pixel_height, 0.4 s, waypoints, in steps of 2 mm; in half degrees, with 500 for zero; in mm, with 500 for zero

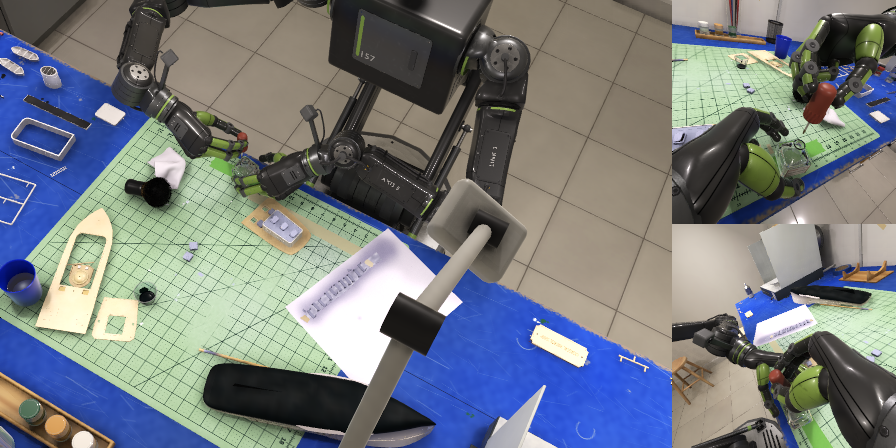R -94 1216 894, 82 52 23, 29 -4 -96, 14, tips 16 34 124, 24 64 126, 6 62 125, -10 43 56, -22 42 50. L -67 1318 890, -59 65 48, 63 0 78, 63, tips 15 -8 125, 23 -86 126, 6 -85 125, -10 -40 66, -21 -39 60. Camera 2110, 7 86 50, 100 -8 0

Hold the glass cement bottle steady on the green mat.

R237137447502504494486t501513496i499494499m499495498r501499500l501500500 L247169393500500500500t500501500i500501500m500499500r500500500l500500500
